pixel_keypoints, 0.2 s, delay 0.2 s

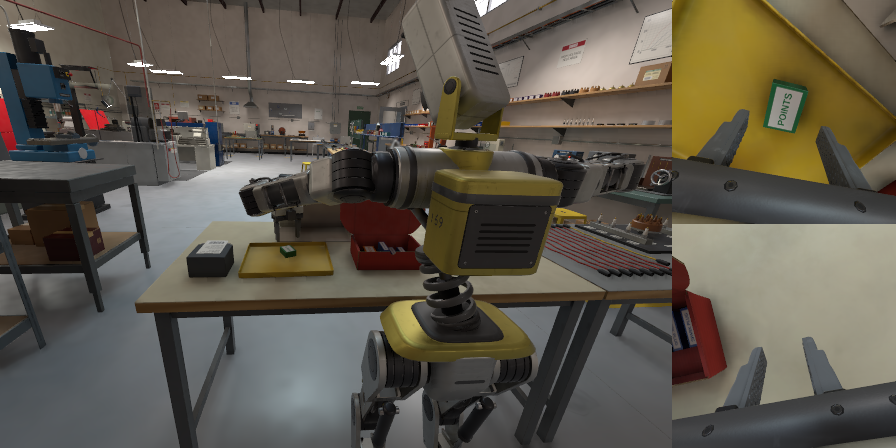R 496 -29 1030, -7 78 63, 100 1 10, 39. L -188 47 1088, -4 94 33, 84 -14 52, 71. Base. Camera 485, 5 -95 -32

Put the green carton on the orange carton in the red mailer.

R646445500 L452493516 B500500500
